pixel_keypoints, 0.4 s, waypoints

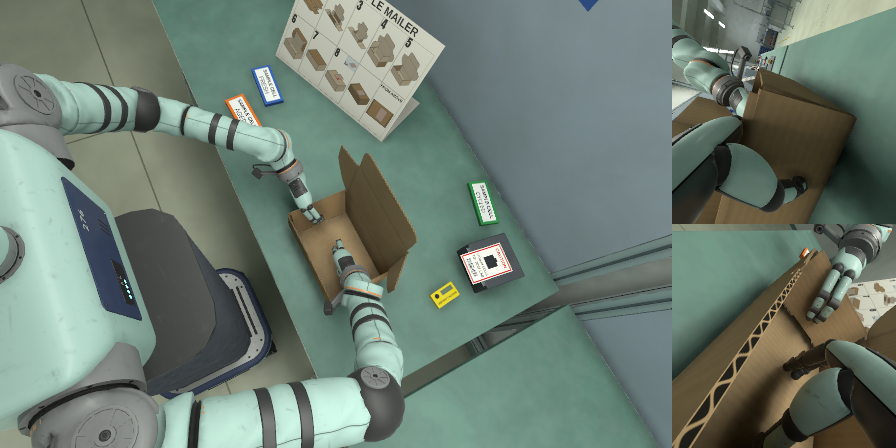R 17 104 991, 3 24 97, -32 -92 24, 81, tips 11 -12 102, 17 87 105, 3 87 104. L -56 -35 1003, 37 35 86, -37 -79 48, 25, tips 16 -30 103, 17 -71 106, 4 -64 105. Base. Camera 971, 12 -33 -94

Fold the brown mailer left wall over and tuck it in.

R505551512512590510499535511t502503501i501499500m500500501 L456453510475475505479488512t502471483i500499500m500515494 B500500500
